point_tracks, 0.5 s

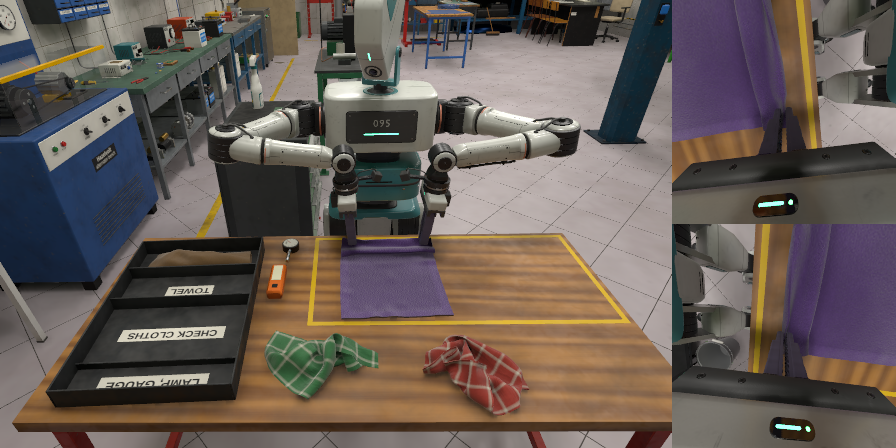R 47 44 1206, 11 82 56, -3 57 -82, 5. L 254 42 1199, -6 82 57, 3 -57 82, 8. Base. Camera 1535, -2 -85 -53
0: (347.2, 203.5, 1.138)
1: (351.1, 235.7, 1.216)
2: (351.1, 240.8, 1.196)
10: (430.4, 202.7, 1.131)
11: (421.8, 234.8, 1.211)
12: (423.2, 240.5, 1.188)
base: (0.000, 0.000, 0.000)

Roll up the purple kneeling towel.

0: (347.0, 211.1, 1.086)
1: (350.9, 236.0, 1.184)
2: (350.9, 241.5, 1.172)
10: (434.7, 209.9, 1.081)
11: (423.9, 234.6, 1.180)
12: (425.0, 241.4, 1.165)
